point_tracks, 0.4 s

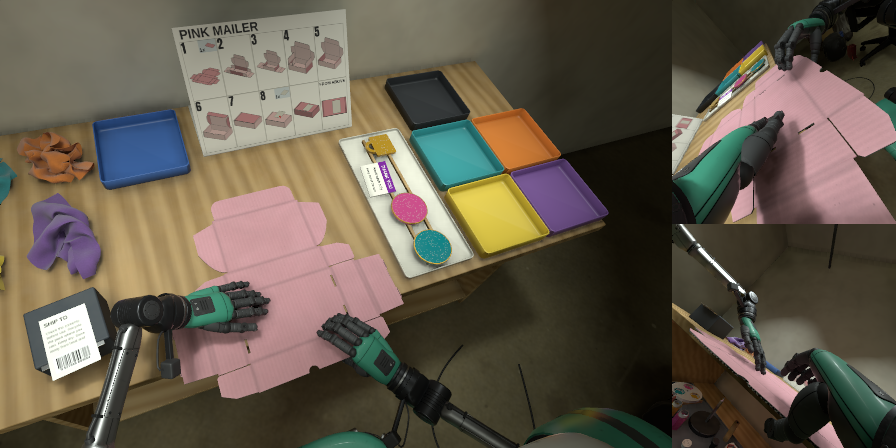R -9 244 842, -74 -14 66, -37 -73 -57, 63, tips 15 7 124, 21 85 125, 4 86 125, -12 86 122, -27 88 109. L -234 214 855, -7 50 86, -89 35 -28, 23, tips 55 -104 74, 25 -136 105, 4 -149 107, -16 -136 106, -40 -122 86. Base. Camera 1654, 13 -52 -84
0: (378.4, 363.7, 0.763)
1: (338.1, 353.6, 0.866)
2: (322.9, 330.4, 0.818)
3: (0.015, 0.007, 0.124)
4: (0.021, 0.085, 0.125)
5: (0.004, 0.086, 0.125)
6: (-0.012, 0.086, 0.122)
7: (-0.027, 0.088, 0.109)
10: (211.3, 307.8, 0.751)
11: (211.8, 330.9, 0.848)
12: (232.1, 322.0, 0.861)
13: (0.055, -0.104, 0.074)
14: (0.025, -0.136, 0.105)
15: (0.004, -0.149, 0.107)
16: (-0.016, -0.136, 0.106)
17: (-0.040, -0.122, 0.086)
base: (0.000, 0.000, 0.000)

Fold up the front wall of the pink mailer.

0: (377.4, 361.7, 0.731)
1: (340.1, 352.2, 0.839)
2: (324.1, 325.5, 0.799)
3: (0.015, 0.009, 0.125)
5: (0.004, 0.085, 0.125)
10: (211.6, 308.3, 0.753)
11: (212.0, 331.6, 0.850)
12: (231.3, 323.2, 0.862)
13: (0.055, -0.104, 0.075)
14: (0.025, -0.134, 0.107)
15: (0.006, -0.145, 0.108)
16: (-0.017, -0.139, 0.103)
17: (-0.040, -0.123, 0.085)
